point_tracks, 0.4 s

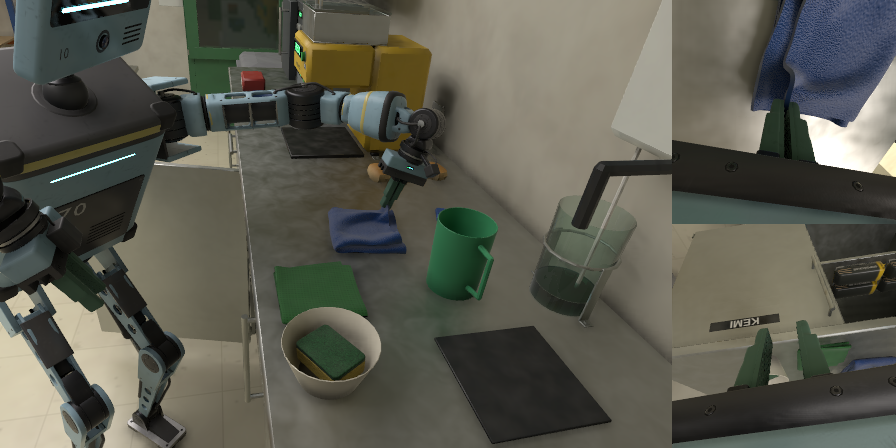R -341 98 631, 37 70 61, -33 -52 79, 26. L 123 -52 1091, -39 83 40, -90 -24 -37, 3. Camera 568, 8 -85 -52
0: (24.7, 234.2, 0.558)
1: (90.6, 303.3, 0.613)
2: (93.7, 282.3, 0.650)
10: (408.5, 157.8, 1.043)
11: (381.8, 200.3, 1.086)
12: (389.8, 202.7, 1.095)

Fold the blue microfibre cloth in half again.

0: (24.8, 234.2, 0.558)
1: (90.7, 303.3, 0.613)
2: (93.8, 282.3, 0.650)
10: (408.8, 161.9, 1.049)
11: (377.5, 202.5, 1.088)
12: (394.9, 207.8, 1.107)
